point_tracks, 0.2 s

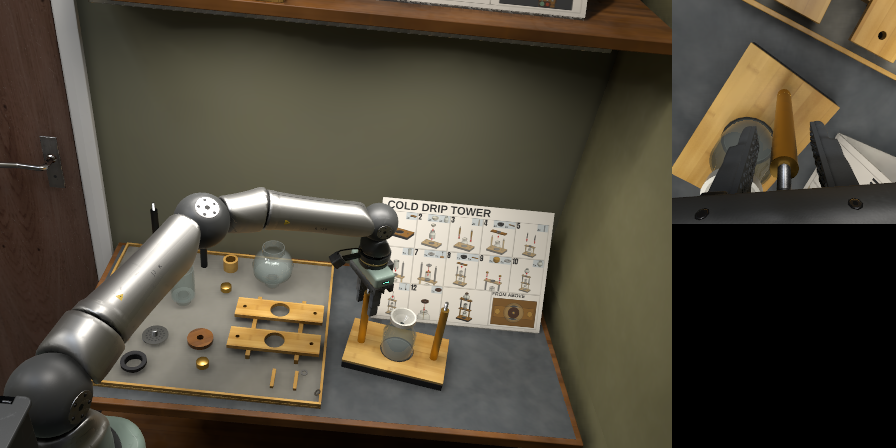R 68 176 1449, -9 81 59, -46 -55 70, 40. Base. Camera 1910, 8 -81 -59
0: (372.2, 260.4, 1.379)
1: (372.5, 310.9, 1.428)
2: (359.2, 293.5, 1.470)
base: (0.000, 0.000, 0.000)

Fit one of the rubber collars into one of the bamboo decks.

0: (372.4, 259.1, 1.377)
1: (373.0, 309.6, 1.426)
2: (359.0, 292.5, 1.467)
